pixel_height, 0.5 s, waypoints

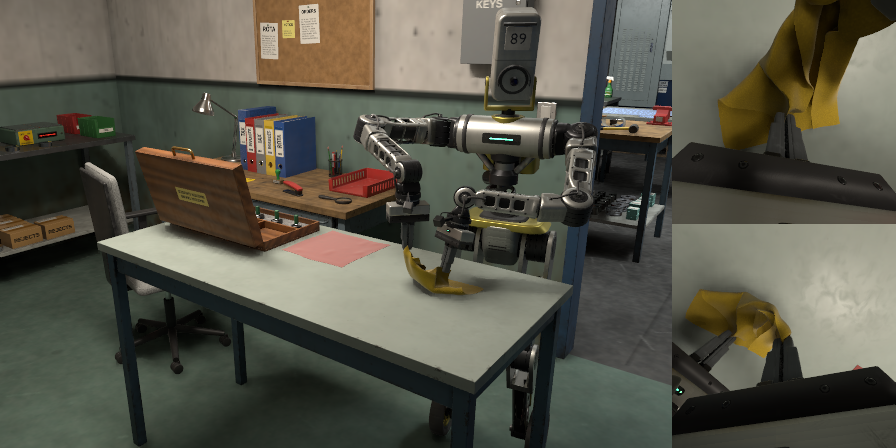R 190 555 1542, 0 100 0, -99 0 -12, 2. L 302 629 1554, -25 96 -12, -43 0 90, 2. Base. Camera 680, 0 30 95, 100 1 0

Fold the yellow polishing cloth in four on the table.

R406240134500499500499 L446264061500504499498 B500500500
